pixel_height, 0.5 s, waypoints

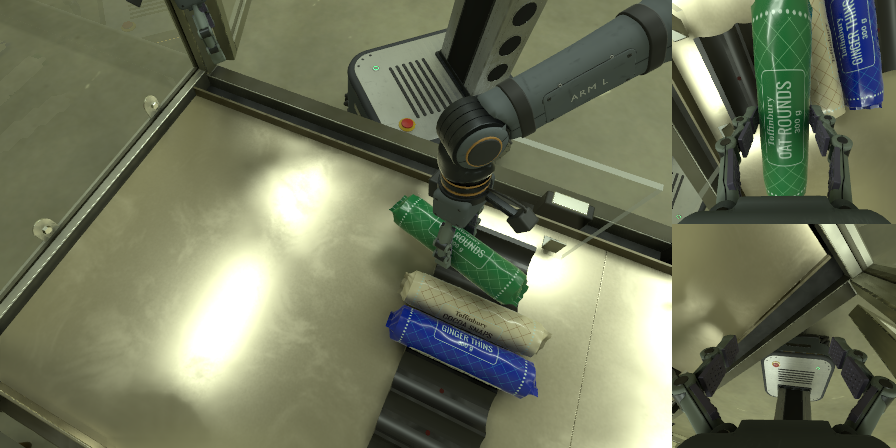R -245 531 643, 14 99 -6, -33 11 94, 106. L 188 586 242, 15 97 -21, -67 -5 -74, 62. Camera 698, -1 90 43, 100 1 0

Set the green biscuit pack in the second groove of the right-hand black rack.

R214043166 L488266071502466499487
